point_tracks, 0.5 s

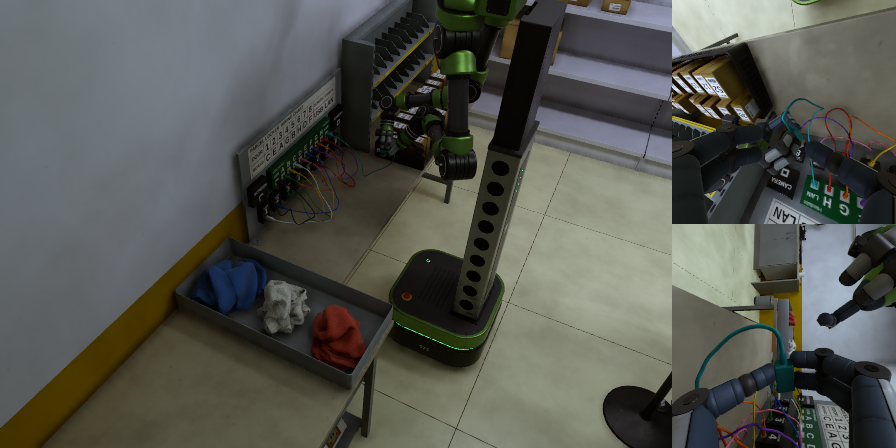R 197 -293 2294, -12 77 -63, 3 -63 -78, 12, tips 0 -14 128, 12 14 130, -12 14 130. L 247 -305 2231, -17 16 97, -71 66 -24, 40, tips 0 29 130, 12 -28 131, -12 -28 131. Base. Camera 1490, 1 -74 -67
0: (385.2, 131.8, 2.369)
1: (382.9, 154.1, 2.306)
2: (383.6, 148.5, 2.282)
3: (0.000, -0.014, 0.128)
4: (0.012, 0.014, 0.130)
5: (-0.012, 0.014, 0.130)
10: (405.8, 136.9, 2.114)
11: (391.7, 151.1, 2.224)
12: (402.1, 141.6, 2.238)
13: (0.000, 0.029, 0.130)
14: (0.012, -0.028, 0.131)
15: (-0.012, -0.028, 0.131)
base: (0.000, 0.000, 0.000)

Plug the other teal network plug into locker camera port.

0: (385.2, 131.8, 2.369)
1: (383.0, 153.1, 2.302)
2: (383.5, 149.5, 2.286)
3: (0.000, -0.008, 0.125)
4: (0.012, 0.008, 0.127)
5: (-0.012, 0.008, 0.127)
10: (408.3, 134.2, 2.083)
11: (394.0, 148.8, 2.193)
12: (404.5, 139.1, 2.207)
15: (-0.012, -0.029, 0.131)
